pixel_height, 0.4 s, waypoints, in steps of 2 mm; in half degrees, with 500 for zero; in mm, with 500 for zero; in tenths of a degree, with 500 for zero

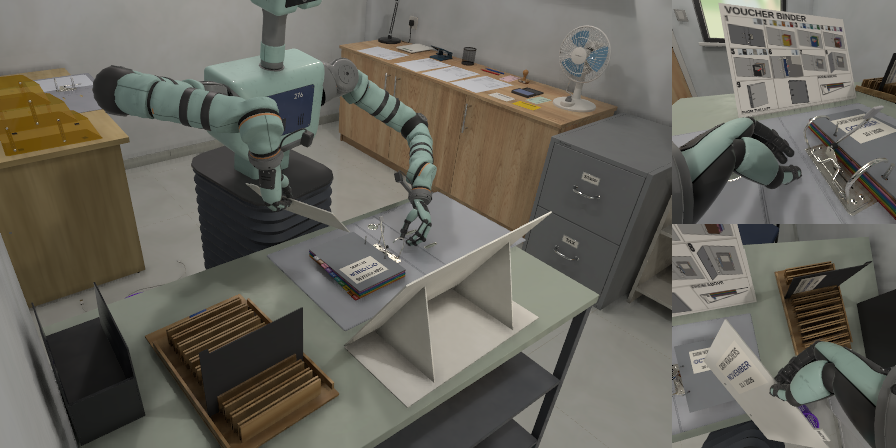R -85 527 940, 30 65 70, -23 76 -61, 0, tips 13 34 104, 16 44 105, 4 44 105. L 212 766 1161, -57 71 -42, -60 0 80, 13, tips 13 -26 105, 18 -52 105, 4 -53 105. Base. Camera 1601, 2 53 85, 100 -3 0

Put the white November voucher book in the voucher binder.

R313210507529537481501t502517493i500490496m500495497 L405238418500500500501t500500500i500500500m500500500
